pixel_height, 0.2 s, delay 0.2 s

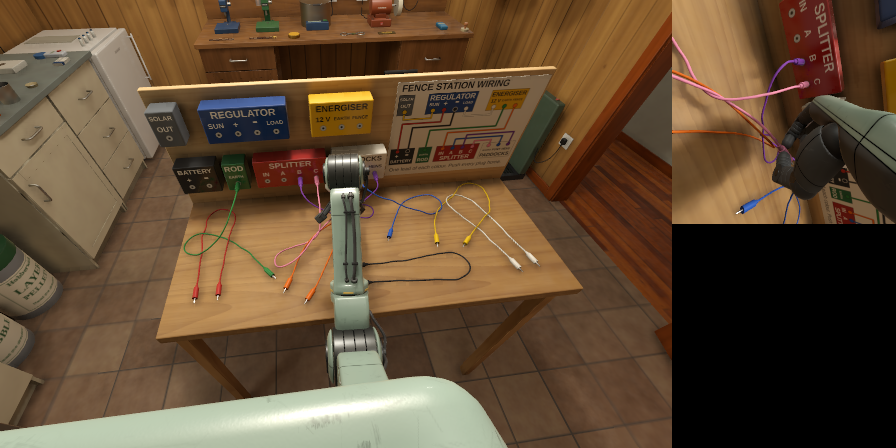R 53 586 592, 48 86 15, -48 12 87, 0, tips 22 42 129, 24 69 131, 8 54 76, -14 51 68. Base. Head 83 48. Camera 682, 0 74 67, 100 0 0

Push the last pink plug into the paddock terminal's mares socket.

R351200107495472497501t501508497i501493497m500500501r500500500 B500500500
